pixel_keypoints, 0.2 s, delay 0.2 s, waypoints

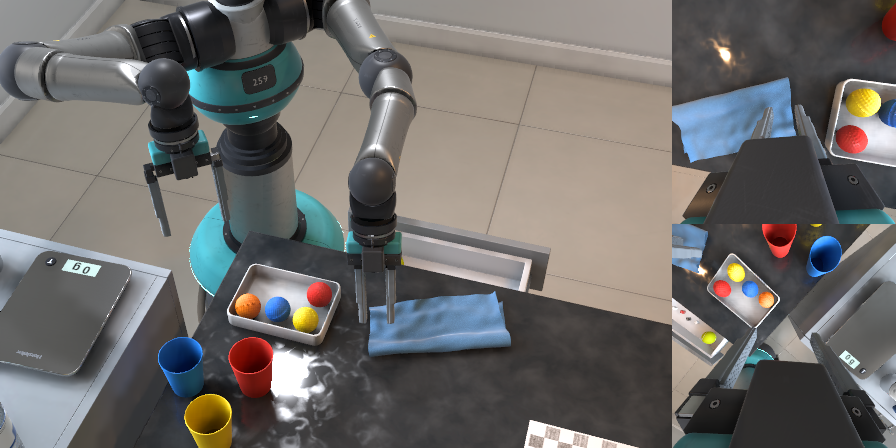R -212 -6 1375, 9 81 59, -95 26 -20, 80. L 64 142 1430, 5 89 44, -99 0 12, 31. Camera 1923, -3 -69 -72

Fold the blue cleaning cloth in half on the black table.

R344391500 L570518499556619499586620499
